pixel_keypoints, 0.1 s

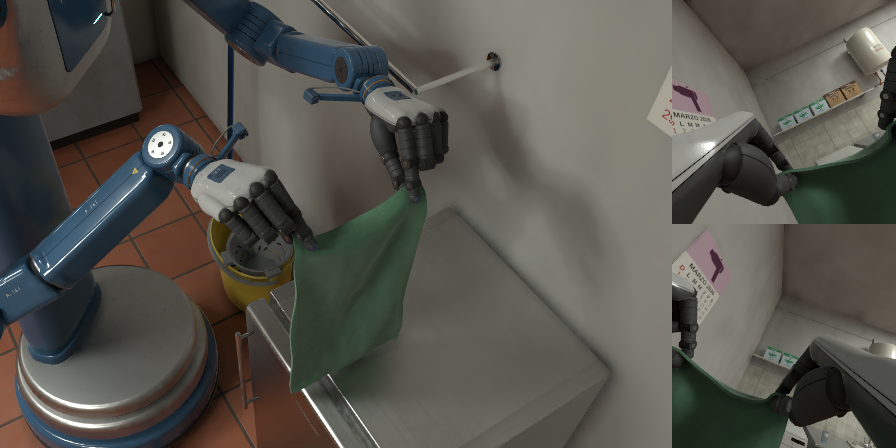R -49 29 1134, 67 73 11, 33 -16 -93, 0, tips 22 54 178, 25 73 179, 9 64 89, -14 61 79, -31 59 72. L 127 -53 1214, 20 98 -1, -42 10 90, 0, tips 23 -53 177, 24 -73 178, 9 -64 89, -15 -61 79, -31 -59 73. Camera 2176, 4 -66 -75

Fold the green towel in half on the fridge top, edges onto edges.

R415441500t503532488i504470486m500499500r500500500l501500500 L560346500t501471489i506530486m500500500r500500500l501500500
